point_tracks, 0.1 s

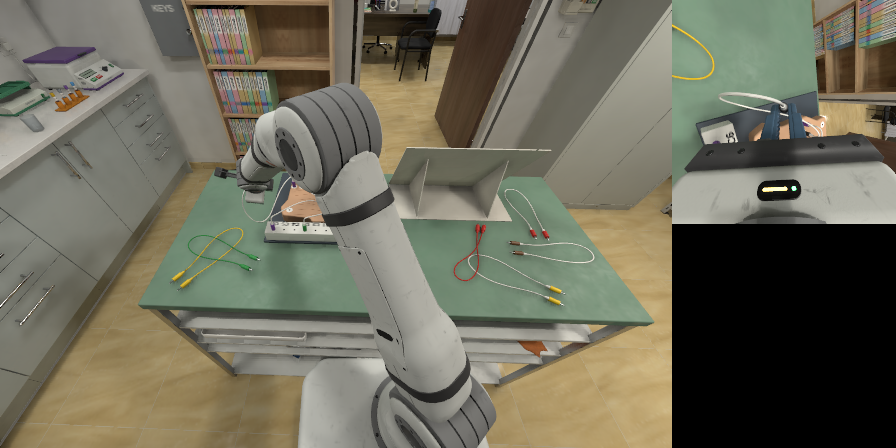R -243 -112 829, -22 2 97, 9 -100 4, 11. Base. Head 0 48. Camera 690, 0 -67 -74
0: (255.2, 180.9, 0.712)
1: (257.4, 192.3, 0.828)
2: (258.5, 182.5, 0.829)
base: (0.000, 0.000, 0.000)
head: (-0.001, 0.838)

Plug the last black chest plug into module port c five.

0: (257.1, 181.9, 0.701)
1: (259.3, 192.2, 0.818)
2: (261.0, 186.1, 0.819)
